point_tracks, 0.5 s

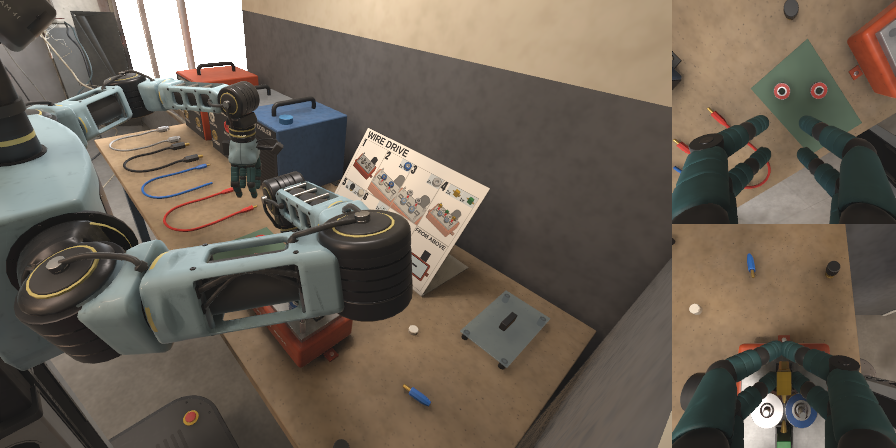R -30 153 666, 27 94 21, -76 34 -55, 0, tips 19 -7 128, 19 4 127, -19 12 130, -19 -12 130. L -222 -91 881, -6 81 59, 1 59 -81, 28, tips 19 22 131, 19 -22 131, -19 -21 131, -19 22 131. Base. Camera 1456, 6 -81 -58
0: (301.2, 244.5, 0.642)
1: (323.5, 300.0, 0.672)
2: (315.3, 304.8, 0.661)
3: (0.019, -0.007, 0.128)
4: (0.019, 0.004, 0.127)
5: (-0.019, 0.012, 0.130)
6: (-0.019, -0.012, 0.130)
10: (242.7, 142.5, 0.810)
11: (245.6, 192.0, 0.862)
12: (249.2, 182.4, 0.900)
13: (0.019, 0.022, 0.131)
14: (0.019, -0.022, 0.131)
15: (-0.019, -0.021, 0.131)
16: (-0.019, 0.022, 0.131)
base: (0.000, 0.000, 0.000)

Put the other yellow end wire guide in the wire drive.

0: (301.7, 245.9, 0.643)
1: (323.9, 301.2, 0.673)
2: (315.7, 306.1, 0.662)
3: (0.019, 0.001, 0.124)
4: (0.019, -0.008, 0.120)
5: (-0.019, -0.010, 0.119)
6: (-0.019, 0.010, 0.119)
10: (242.7, 142.6, 0.810)
11: (245.5, 192.0, 0.861)
12: (249.2, 182.4, 0.900)
14: (0.019, -0.023, 0.131)
15: (-0.019, -0.021, 0.130)
16: (-0.019, 0.021, 0.131)
